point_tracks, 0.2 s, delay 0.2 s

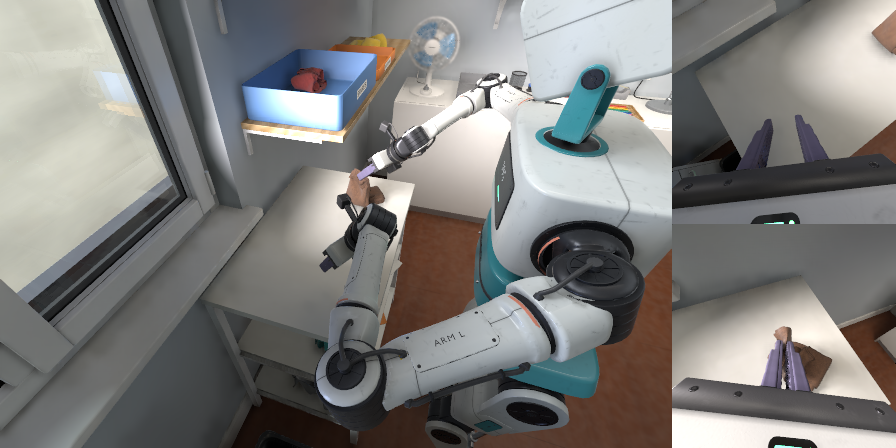R 92 -168 1143, -51 27 81, 72 -38 58, 6. L -10 97 852, -34 38 86, 73 -46 50, 40. Base. Camera 1545, -2 -75 -66
0: (383.8, 159.5, 1.046)
1: (359.2, 175.5, 1.136)
2: (364.3, 173.3, 1.151)
10: (348.6, 245.5, 0.749)
11: (339.4, 254.6, 0.867)
12: (322.2, 266.7, 0.837)
base: (0.000, 0.000, 0.000)

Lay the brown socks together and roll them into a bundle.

0: (389.8, 156.3, 1.082)
1: (368.0, 173.0, 1.177)
2: (373.7, 172.3, 1.190)
10: (348.6, 245.4, 0.749)
11: (339.5, 254.6, 0.867)
12: (322.2, 266.7, 0.837)
